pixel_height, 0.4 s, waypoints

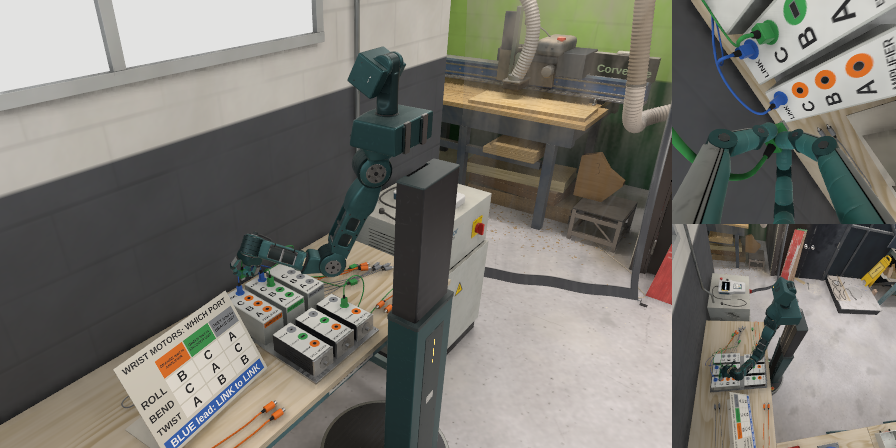R -344 1016 1511, -34 90 29, -23 22 -95, 11, tips 0 -18 152, -2 -1 148, -18 11 151. Base. Camera 1252, -1 48 88, 100 2 0

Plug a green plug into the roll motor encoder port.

R245272236500500500489t500515493i490494492m518489491 B490500500
